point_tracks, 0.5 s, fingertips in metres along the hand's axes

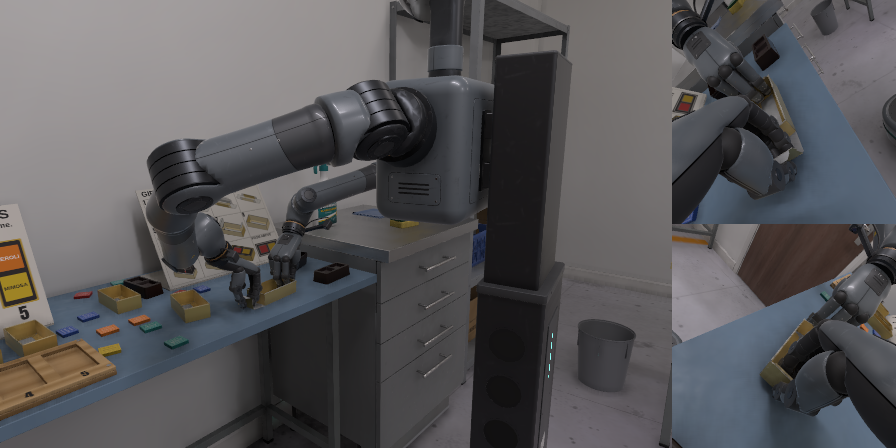R -130 162 1220, 0 98 18, -43 16 -89, 0, tips 17 41 123, 24 56 123, 6 53 124, -14 43 57. L -218 190 1091, 1 98 21, -55 18 -82, 5, tips 17 -38 121, 25 -59 124, 6 -61 123, -14 -43 56. Base. Camera 1229, -2 -98 -21
0: (286.3, 239.3, 1.198)
1: (289.2, 281.6, 1.229)
2: (285.3, 283.6, 1.211)
3 thumb: (0.017, 0.041, 0.123)
4 index: (0.024, 0.056, 0.123)
5 middle: (0.006, 0.053, 0.124)
6 ring: (-0.014, 0.043, 0.057)
10: (242.7, 253.8, 1.066)
11: (241.5, 303.1, 1.081)
12: (248.9, 299.7, 1.102)
13 thumb: (0.017, -0.038, 0.121)
14 index: (0.025, -0.059, 0.124)
15 middle: (0.006, -0.061, 0.123)
16 ring: (-0.014, -0.043, 0.056)
base: (0.000, 0.000, 0.000)

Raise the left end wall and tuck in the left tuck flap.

0: (286.1, 239.4, 1.198)
1: (289.0, 281.6, 1.228)
2: (285.2, 283.7, 1.211)
3 thumb: (0.019, 0.063, 0.113)
4 index: (0.023, 0.041, 0.116)
5 middle: (0.006, 0.046, 0.121)
6 ring: (-0.013, 0.043, 0.057)
10: (242.3, 253.4, 1.067)
11: (241.0, 302.7, 1.082)
12: (248.7, 299.3, 1.103)
13 thumb: (0.017, -0.038, 0.122)
14 index: (0.024, -0.059, 0.124)
15 middle: (0.006, -0.060, 0.124)
16 ring: (-0.013, -0.042, 0.057)
